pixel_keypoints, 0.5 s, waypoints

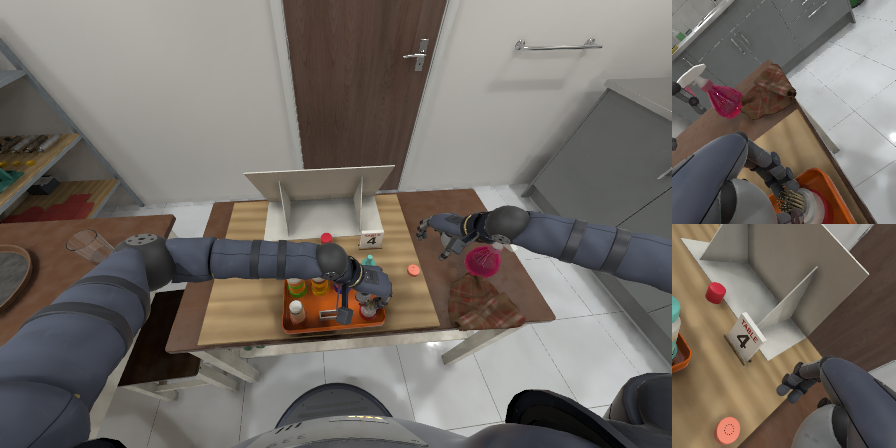R 261 59 665, 0 63 77, -47 -68 56, 59, tips 15 10 124, 24 84 125, 7 84 125, -10 40 66, -21 39 60. L 92 202 628, 0 64 77, -100 7 -6, 14, tips 16 -29 124, 23 -57 126, 6 -59 125, -10 -43 56, -22 -42 51. Base. Camera 702, 0 -64 -77

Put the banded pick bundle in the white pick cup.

R610488500605549496584514503t500500500i500500500m500499500l500500500 L541584507531617507538616505t502480493i498512495m500508496r500500500l500500500 B500500500
